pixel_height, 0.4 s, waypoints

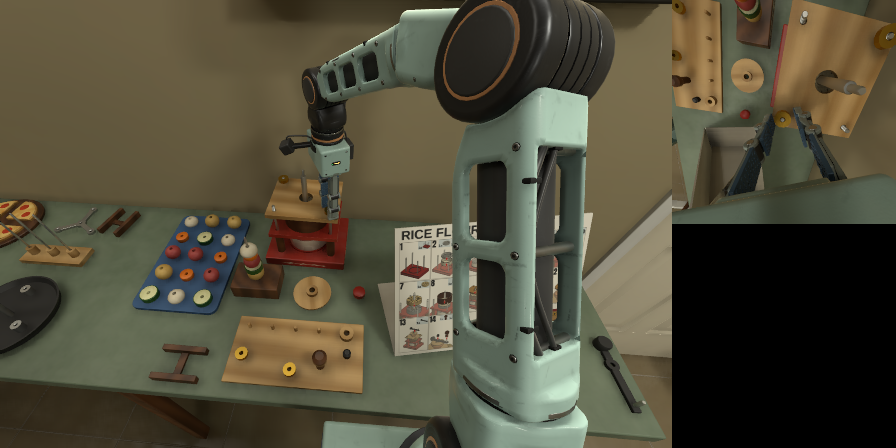R -16 494 537, 0 100 0, -35 0 94, 36. Base. Head 4 46. Camera 706, 0 72 69, 100 0 0

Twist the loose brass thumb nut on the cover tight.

R329205212500552500486
